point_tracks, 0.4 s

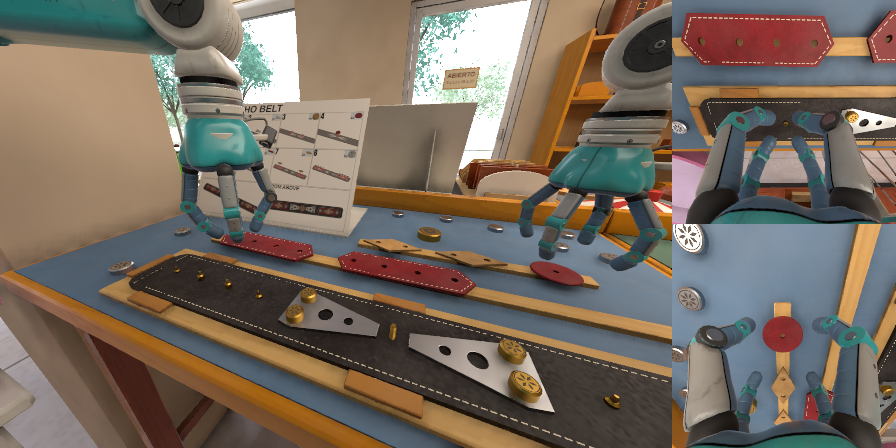R 317 27 306, 0 92 38, -92 15 -37, 83, tips 0 -48 123, 48 0 123, 0 48 123, -48 0 123. L -129 3 291, 0 92 38, 92 -15 37, 30, tips 0 22 123, 22 0 123, 0 -22 123, -22 0 124. Base. Camera 1060, 0 -92 -38
0: (608.7, 150.5, 0.260)
1: (586.1, 236.1, 0.325)
2: (546.3, 249.9, 0.287)
3: (0.000, -0.048, 0.123)
4: (0.048, 0.000, 0.123)
5: (0.000, 0.048, 0.123)
6: (-0.048, 0.000, 0.123)
10: (216.6, 124.1, 0.245)
11: (255.5, 222.2, 0.300)
12: (214.0, 228.2, 0.282)
13: (0.000, 0.022, 0.123)
14: (0.022, 0.000, 0.123)
15: (0.000, -0.022, 0.123)
16: (-0.022, 0.000, 0.124)
base: (0.000, 0.000, 0.000)

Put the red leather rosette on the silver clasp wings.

0: (607.0, 154.3, 0.263)
1: (585.0, 238.1, 0.328)
2: (545.1, 252.3, 0.290)
3: (0.000, -0.049, 0.123)
10: (215.1, 123.3, 0.248)
11: (253.8, 220.5, 0.303)
12: (212.5, 226.3, 0.285)
13: (0.000, 0.021, 0.123)
15: (0.000, -0.021, 0.123)
16: (-0.022, 0.000, 0.123)
